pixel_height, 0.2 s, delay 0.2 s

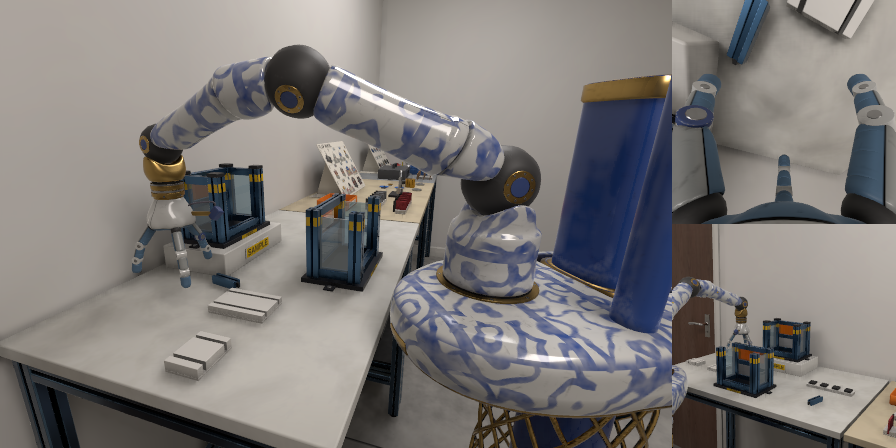R -330 288 665, 0 100 1, -44 0 -90, 142, tips 0 -82 147, 71 41 147, -71 41 146. Base. Camera 355, 0 28 96, 100 -1 0

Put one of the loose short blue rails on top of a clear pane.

R183264067497501501500t500506499i495497500m505497500
